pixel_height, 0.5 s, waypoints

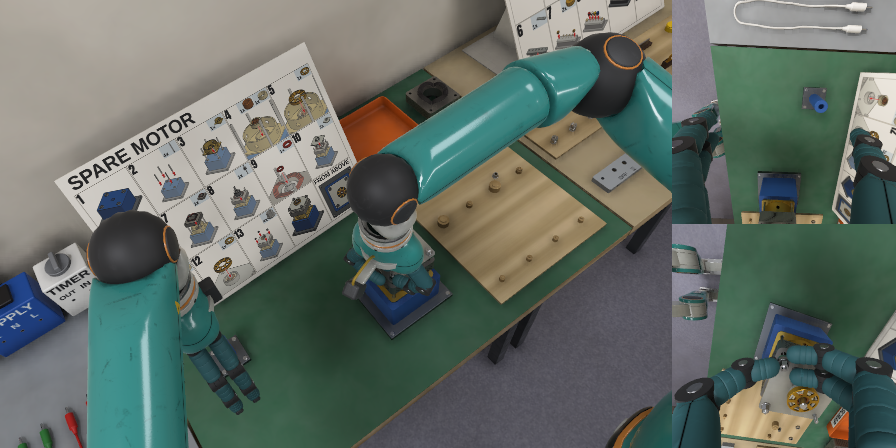R 4 652 346, 2 99 10, -84 -4 54, 7, tips 0 -12 130, 12 11 130, -12 12 131. L -217 606 237, 0 100 0, -57 0 82, 126, tips 0 76 146, 12 -74 147, -12 -74 147. Base. Camera 778, -9 82 56, 99 11 0

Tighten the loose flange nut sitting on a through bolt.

R392279127500443494499t500500500i500500500m500499500 L214349172500500500499t500500500i500500500m500500500
